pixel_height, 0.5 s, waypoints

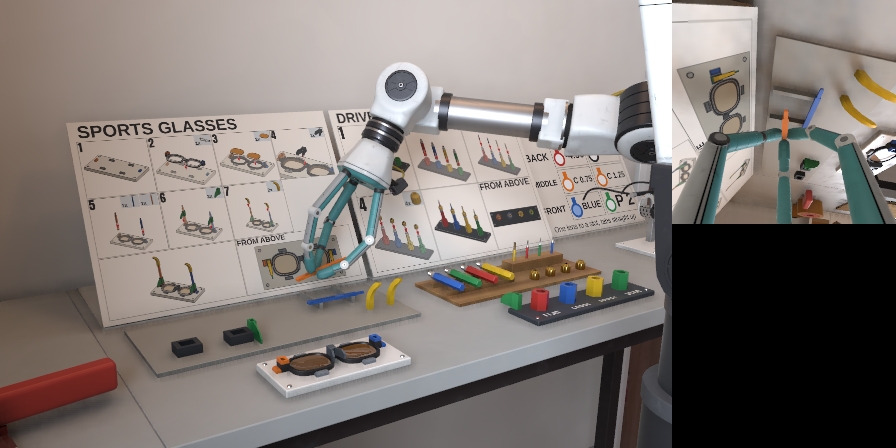R -28 313 981, -45 86 -26, 25 -16 -96, 5, tips 0 -9 199, 8 5 199, -8 5 198. Camera 369, 0 24 97, 100 0 0

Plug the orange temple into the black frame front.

R309277061535430529495t500504499i495495498m501500500
